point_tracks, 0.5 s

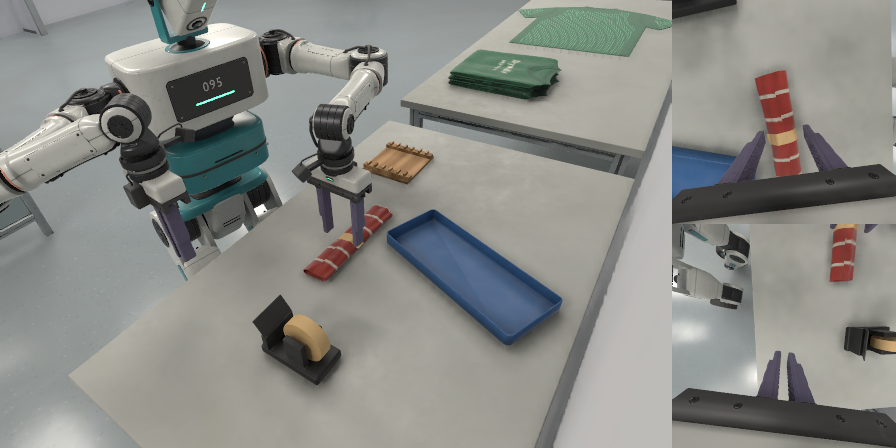R -278 49 815, 14 80 58, 70 33 -63, 12. L 15 18 954, 8 77 64, -78 -35 52, 70. Base. Camera 659, -8 -77 -63
0: (159.6, 194.9, 0.746)
1: (179.6, 246.7, 0.825)
2: (188.1, 253.2, 0.804)
10: (337.8, 185.4, 0.878)
11: (325.9, 223.9, 0.977)
12: (358.8, 238.9, 0.930)
base: (0.000, 0.000, 0.000)

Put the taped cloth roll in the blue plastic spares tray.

0: (156.6, 195.8, 0.745)
1: (176.9, 247.5, 0.825)
2: (185.2, 254.1, 0.804)
10: (345.7, 172.6, 0.911)
11: (332.2, 211.7, 1.009)
12: (366.1, 224.1, 0.967)
base: (0.017, -0.001, -0.085)
